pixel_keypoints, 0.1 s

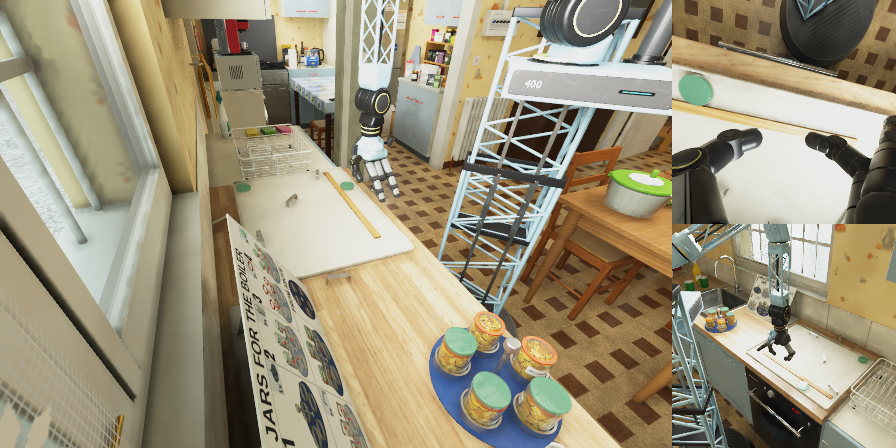R 105 -139 1048, -2 82 57, 52 49 -70, 53, tips 0 -39 162, 30 124 157, 0 37 164, -30 124 157. Camera 589, 2 -82 -57

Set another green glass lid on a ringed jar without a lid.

R524385552516427547528439551t500500500i500499500m500500501r500500501
